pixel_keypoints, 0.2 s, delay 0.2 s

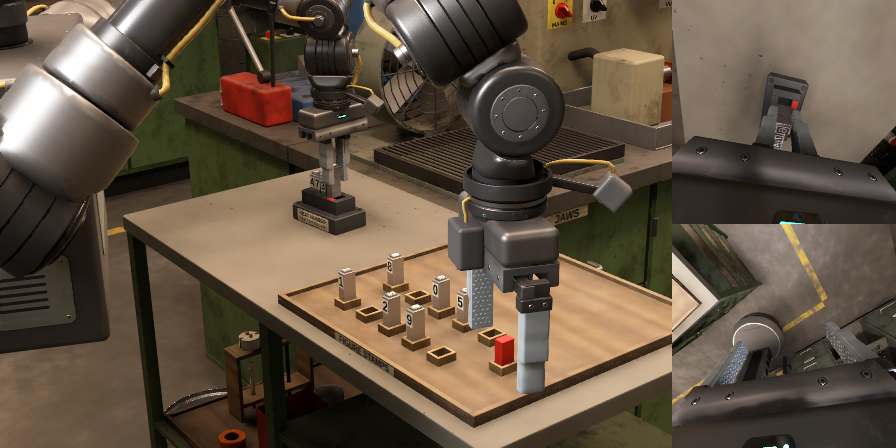R 141 100 907, 4 93 35, 20 34 -92, 110. L -1 -82 1822, 4 93 36, -77 26 -58, 19. Camera 1510, -4 -93 -35

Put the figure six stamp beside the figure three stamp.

R669477500 L495339506493444508502440502
